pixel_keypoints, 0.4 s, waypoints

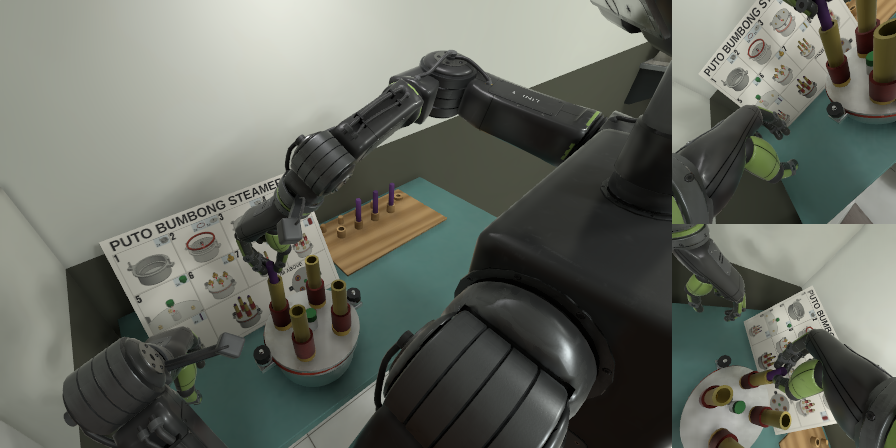R -112 69 567, 5 74 67, -98 -9 17, 7, tips 15 33 124, 24 56 126, 6 56 125, -10 42 59, -22 41 53. L -217 239 521, 5 78 62, 35 57 -75, 41, tips 15 -19 124, 23 -75 125, 6 -75 125, -10 -40 66, -22 -39 60. Base. Camera 1470, -6 -78 -62

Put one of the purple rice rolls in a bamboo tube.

R419487516440567515428565513t501504499i499498499m500498500r500499501l500500500 L331663500360760497358703503t500500500i500501500m500500500r500500500l500501500 B500500500
